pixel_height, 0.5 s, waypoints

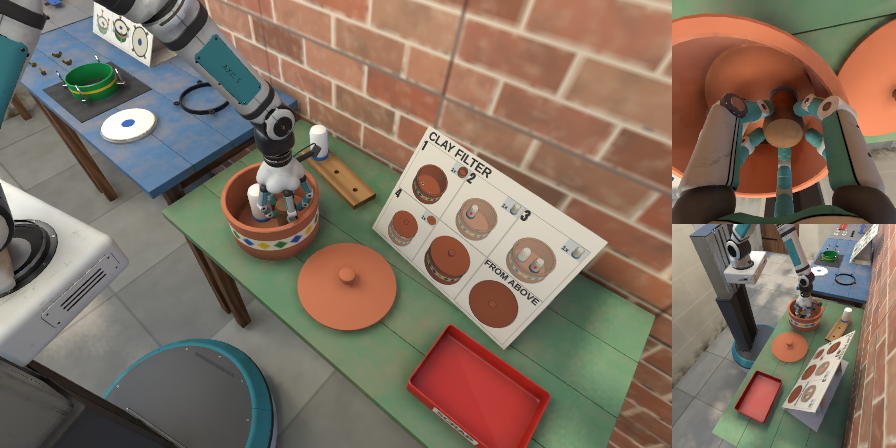R -122 689 605, 0 100 -1, -25 -1 -97, 52, tips 0 -33 147, 30 -10 147, 22 30 147, -19 27 148, -32 -9 148. Base. Camera 805, 0 78 62, 100 0 0

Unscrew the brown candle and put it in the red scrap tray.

R285205116500472500479t500527486i464512476m478470480r522468476l539511475 B500500500
